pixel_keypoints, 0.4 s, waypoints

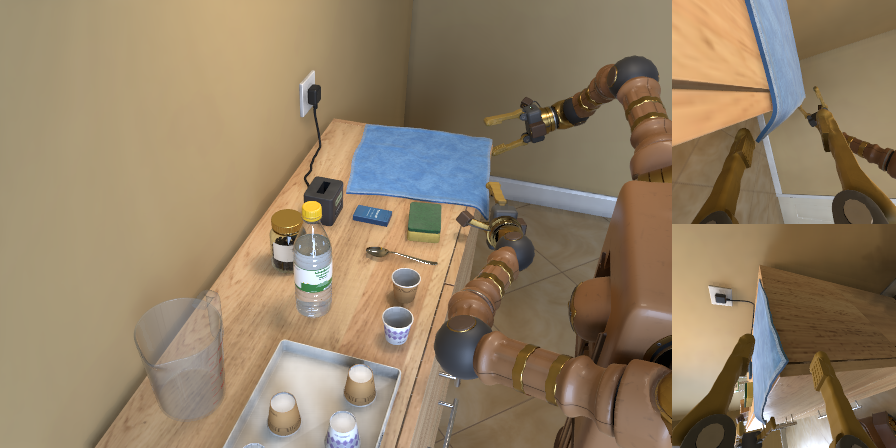R 398 -222 1613, -95 28 11, 30 80 52, 70. L 333 -36 1369, 1 -42 91, 4 -91 -42, 77. Camera 789, 0 -80 -60

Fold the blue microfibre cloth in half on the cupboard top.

R690347499641345499647391499 L664509500655444501649501499
